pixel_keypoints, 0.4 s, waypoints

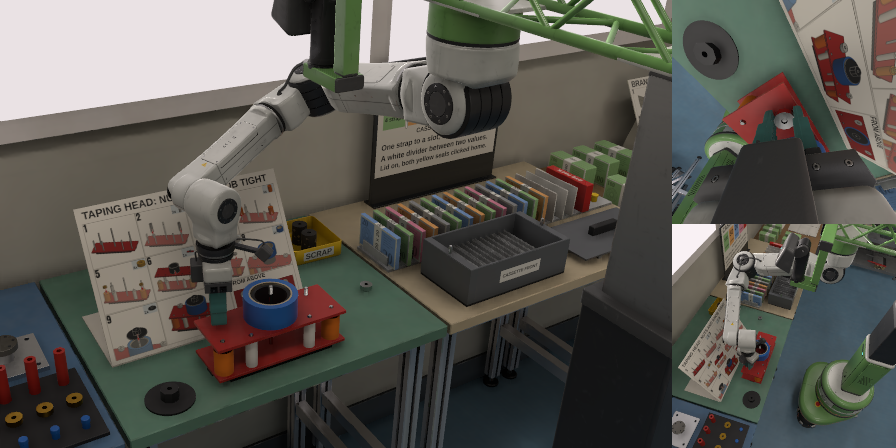R -219 165 1480, -4 89 46, -20 -45 87, 27. Base. Camera 931, 4 -89 -46

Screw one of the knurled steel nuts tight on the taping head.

R380546500382634508382626492 B500500500
